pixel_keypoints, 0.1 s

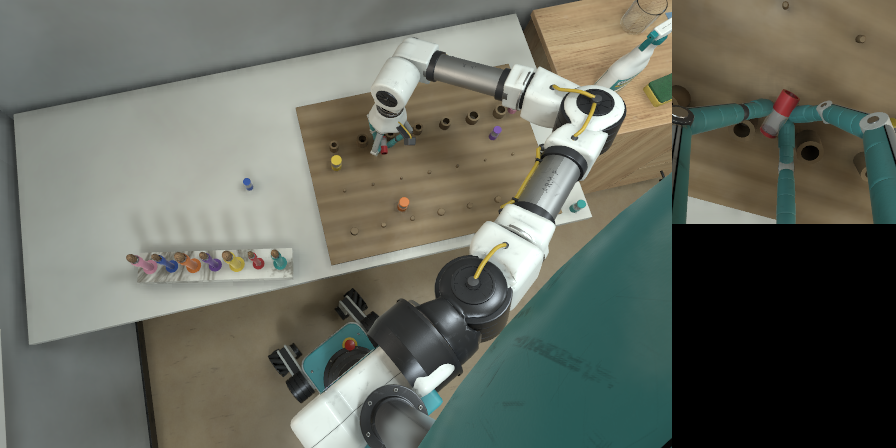R 116 -201 1264, 0 26 97, -100 7 -2, 11, tips 0 -17 199, 6 7 198, -6 7 197. Base. Camera 1212, 0 -26 -97

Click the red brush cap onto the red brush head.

R549348499548381499540381499t500509497i495493498m504495498 B500500500
